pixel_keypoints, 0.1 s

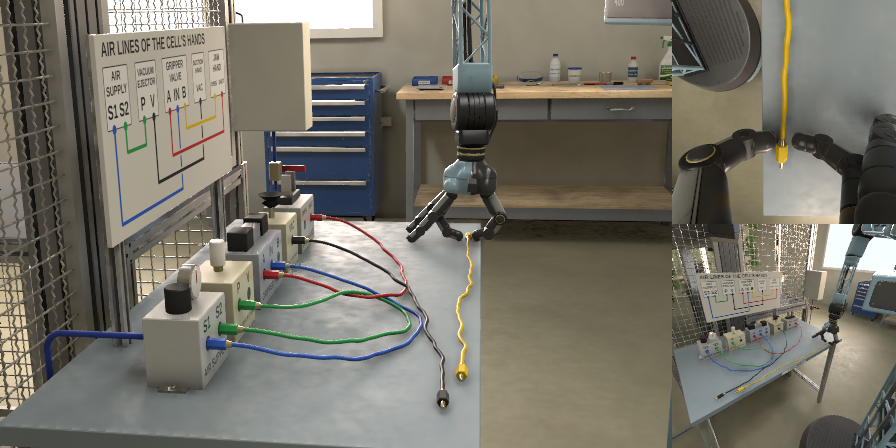R 286 33 1866, 0 97 24, -99 -4 15, 18, tips 0 -22 157, 30 119 162, 0 20 160, -30 125 157. Base. Camera 493, -2 -97 -24

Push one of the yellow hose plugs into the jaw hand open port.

R632440500636521500623520500t500504501i500506494m500496500r500500500 B500500500
